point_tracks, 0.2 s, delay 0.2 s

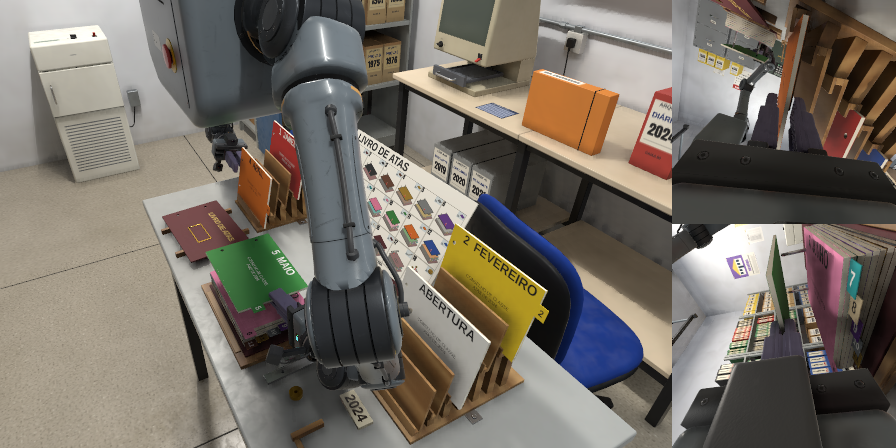R -114 145 962, -60 -46 66, -1 82 57, 4. L -279 -167 1428, 45 61 -65, 86 -9 51, 17. Base. Camera 773, 0 -82 -57
0: (311.8, 334.4, 0.883)
1: (276.6, 292.6, 0.955)
2: (277.3, 301.6, 0.969)
10: (226.1, 144.5, 1.506)
11: (245.0, 165.2, 1.437)
12: (232.7, 165.7, 1.418)
base: (0.000, 0.000, 0.000)

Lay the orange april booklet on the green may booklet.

0: (312.1, 338.1, 0.890)
1: (277.2, 296.9, 0.963)
2: (277.8, 304.3, 0.974)
10: (226.5, 145.2, 1.504)
11: (242.7, 166.1, 1.431)
12: (236.0, 166.4, 1.421)
